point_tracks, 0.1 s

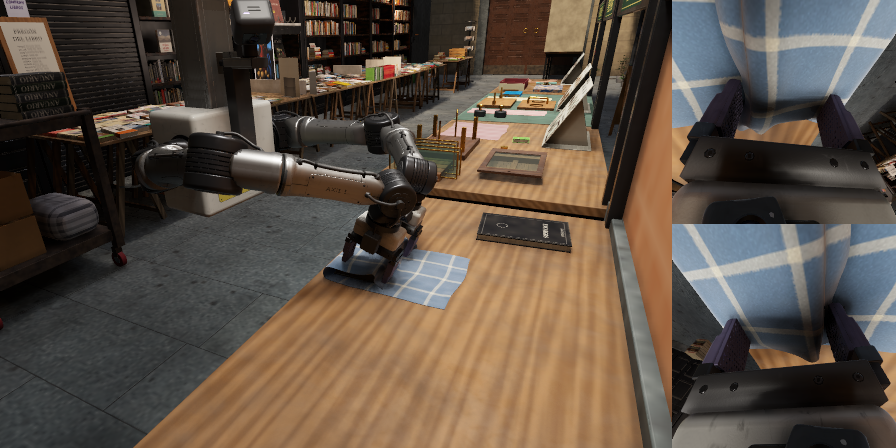R 68 84 902, -24 83 51, 85 43 -31, 85. L 128 38 1003, -24 82 51, -85 -44 31, 83. Camera 472, -3 -92 -40
0: (383.8, 215.5, 0.840)
1: (345.7, 251.7, 0.918)
2: (389.2, 274.8, 0.885)
10: (406.4, 195.3, 0.942)
11: (370.6, 229.5, 1.019)
12: (409.5, 249.2, 0.987)

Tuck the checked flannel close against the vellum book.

0: (382.4, 216.2, 0.842)
1: (344.6, 252.3, 0.920)
2: (387.8, 275.3, 0.887)
10: (404.8, 195.4, 0.943)
11: (369.4, 229.8, 1.021)
12: (408.3, 249.2, 0.989)
